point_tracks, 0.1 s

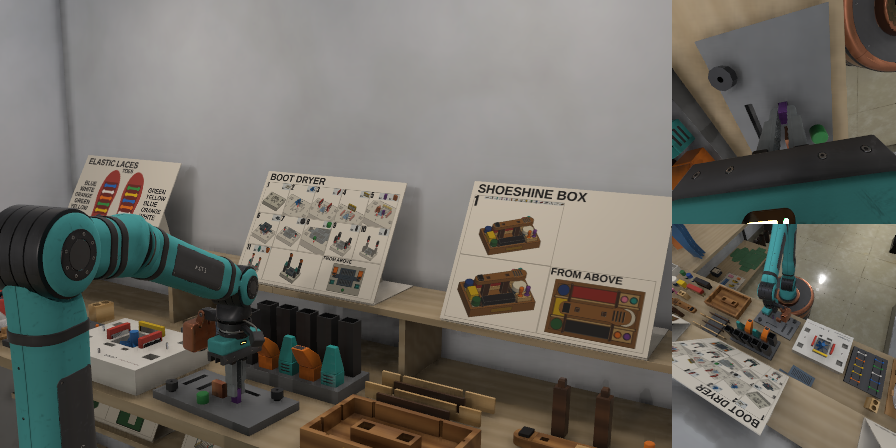R -208 343 1547, 0 98 19, -61 15 -78, 11. Camera 1461, 0 -98 -19
0: (233.8, 332.9, 1.524)
1: (240.4, 385.6, 1.559)
2: (229.8, 390.3, 1.535)

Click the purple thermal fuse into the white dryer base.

0: (233.5, 331.0, 1.524)
1: (238.3, 384.6, 1.554)
2: (231.4, 387.7, 1.539)
